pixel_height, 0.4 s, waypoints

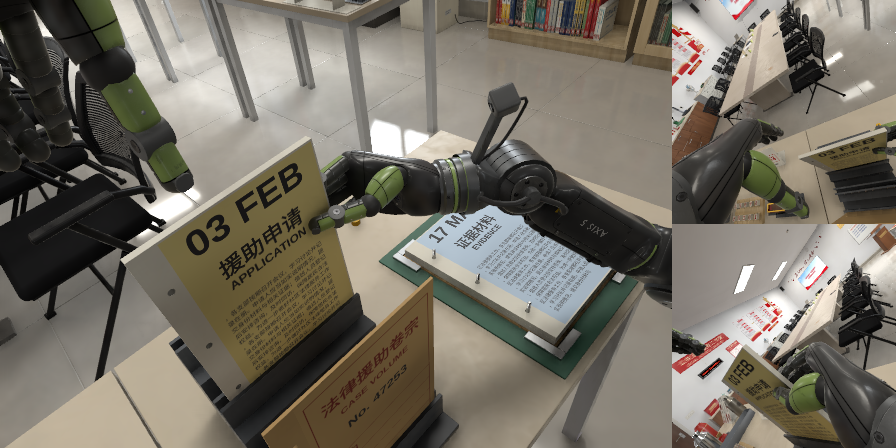R -71 293 342, -73 1 -68, -67 -14 73, 1, tips 16 38 124, 22 55 126, 2 53 125, -13 51 121, -27 51 109. L -152 118 218, 0 100 0, 84 0 -54, 96, tips 15 12 123, 21 -106 124, 4 -106 125, -13 -107 122, -28 -104 102. Camera 567, -11 66 74, 99 16 0

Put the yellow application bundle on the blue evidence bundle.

R311177318499500500499t503538478i497477488m503488494r501495498l500500500 L101148450500500500500
